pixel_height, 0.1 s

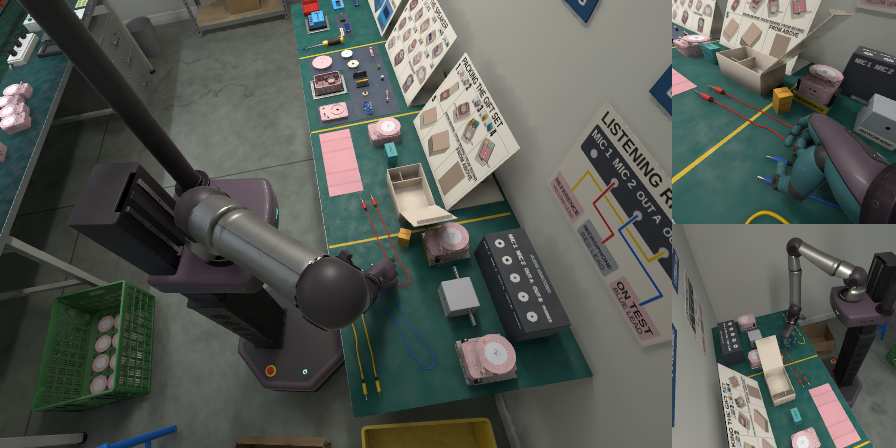R 10 969 391, -21 88 42, 90 0 44, 12, tips 17 28 106, 18 66 108, 6 44 75, -10 40 67, -22 39 59. Base. Camera 997, -10 87 49, 99 11 0

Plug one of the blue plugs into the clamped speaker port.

R374267024500500500496t500504499i500496499m500500499r500500498l500501500
